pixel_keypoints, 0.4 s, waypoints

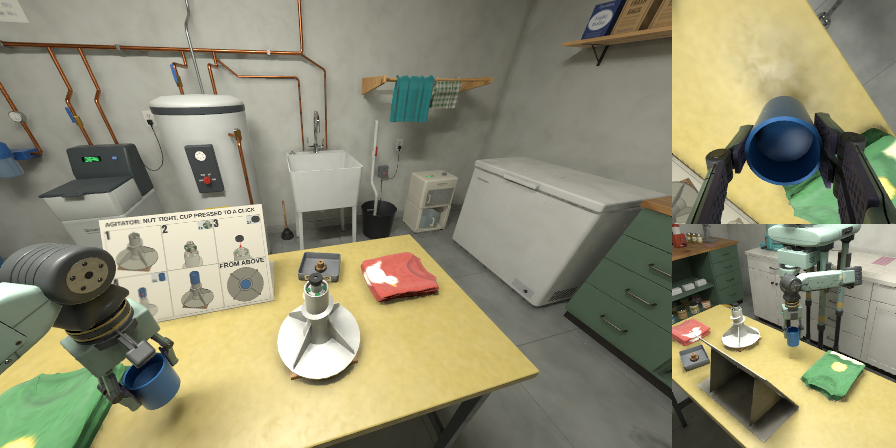R -330 269 397, -1 86 52, -44 46 -77, 58. Base. Camera 1366, 0 -86 -52

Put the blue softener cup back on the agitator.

R320545433370608433327650457 B500500500
